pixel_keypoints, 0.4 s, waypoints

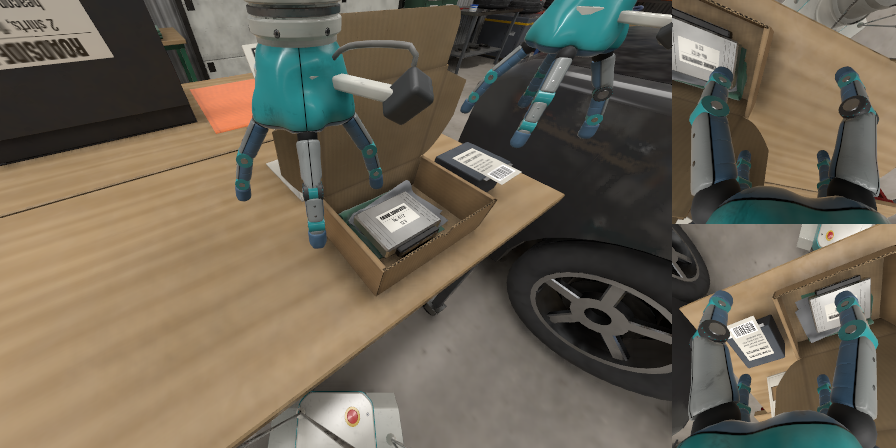R 261 -150 312, 0 67 74, -85 -39 35, 126, tips 0 -73 123, 72 0 123, 0 73 123, -72 0 123. L -27 -42 247, 0 67 74, 14 73 -66, 126, tips 0 73 123, 73 0 123, 0 -73 123, -73 0 123. Base. Head 0 48. Camera 1148, 0 -67 -74

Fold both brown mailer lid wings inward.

R763157497750358501634324496i500500500m500499500r500500500 L464238496t500500501i501500500m500500500r500500500 B502499514
